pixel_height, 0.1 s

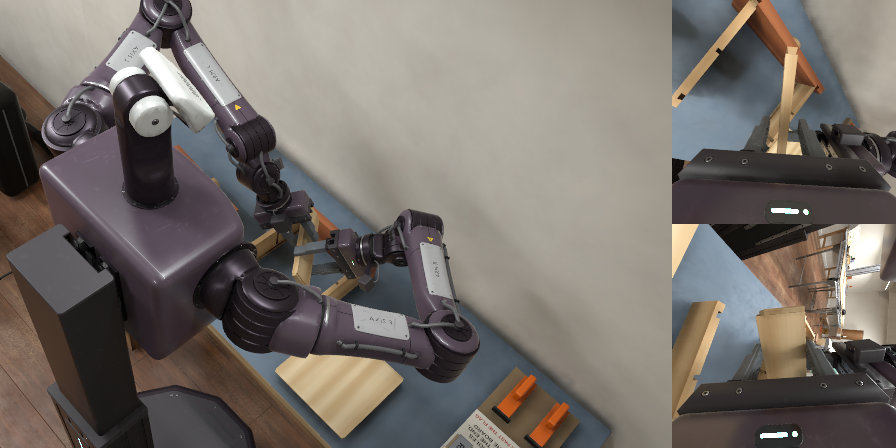R 100 1204 844, -86 50 9, -49 -87 6, 59. L 90 1192 893, 51 86 -5, 86 -51 -9, 40. Base. Camera 1367, 10 78 62, 99 -13 0

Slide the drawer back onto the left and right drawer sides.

R306260162500500500490 L302237175500500500460 B500500500
